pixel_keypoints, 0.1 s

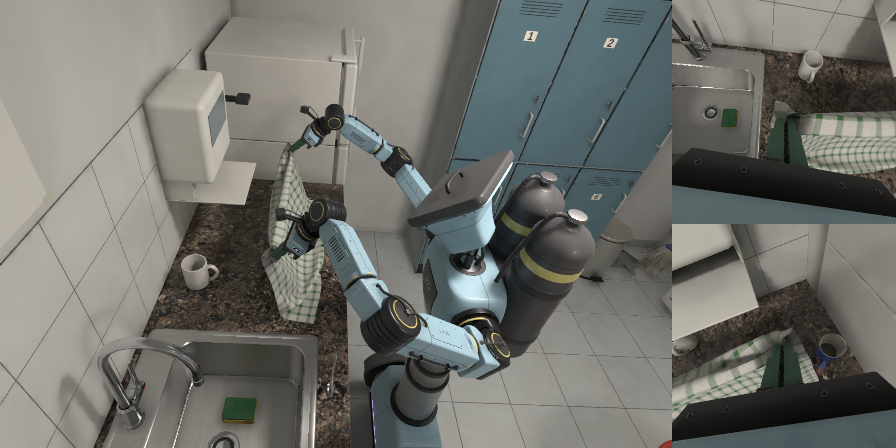R -160 -287 1495, -74 42 53, 18 -64 75, 3. L -157 79 1064, -66 50 57, 18 -63 76, 3. Camera 1064, 8 -76 -65

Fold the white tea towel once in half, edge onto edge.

R483345482457374479460367485 L472492474444520478441531471
